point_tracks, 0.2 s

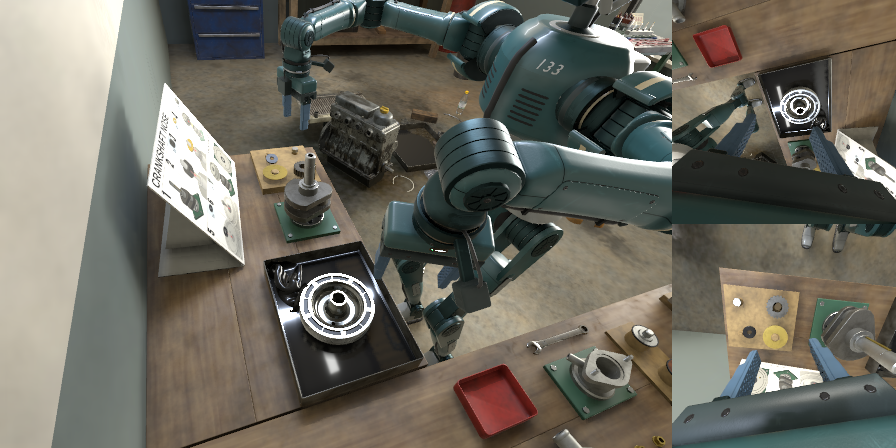R -108 -282 953, -10 71 70, 62 60 -51, 68. L 100 65 472, -9 55 83, -99 -15 -1, 76. Base. Camera 699, 11 -71 -70
0: (295.6, 72.3, 0.869)
1: (285.5, 110.2, 0.975)
2: (304.0, 124.8, 0.930)
10: (440.8, 223.0, 0.372)
11: (375.0, 267.2, 0.472)
12: (446.3, 277.8, 0.472)
base: (0.000, 0.000, 0.000)

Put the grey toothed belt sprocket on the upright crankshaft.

0: (300.2, 89.8, 0.913)
1: (287.6, 124.9, 1.015)
2: (309.6, 138.2, 0.978)
10: (441.0, 222.7, 0.372)
11: (375.0, 267.1, 0.471)
12: (446.4, 277.6, 0.472)
